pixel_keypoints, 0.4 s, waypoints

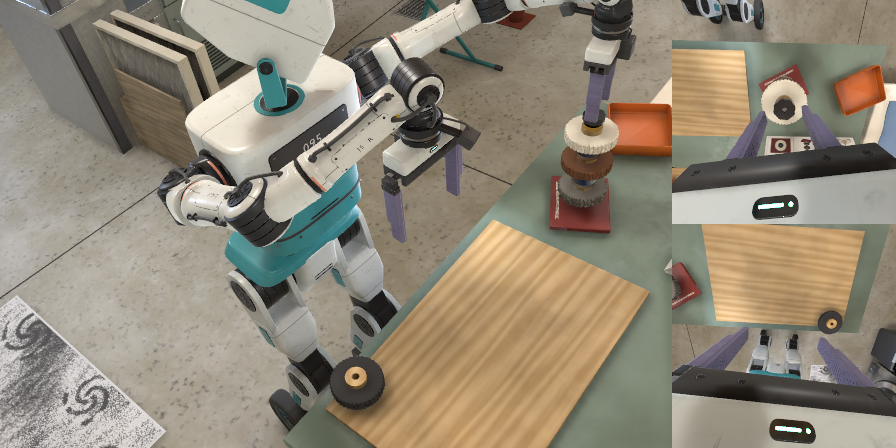R 155 -24 1109, 15 67 72, -72 58 -39, 128. L 528 -241 1311, 15 67 72, 52 -68 52, 65. Camera 1166, -15 -67 -72

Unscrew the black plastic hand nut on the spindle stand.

R585400500 L763259516762315516748353514
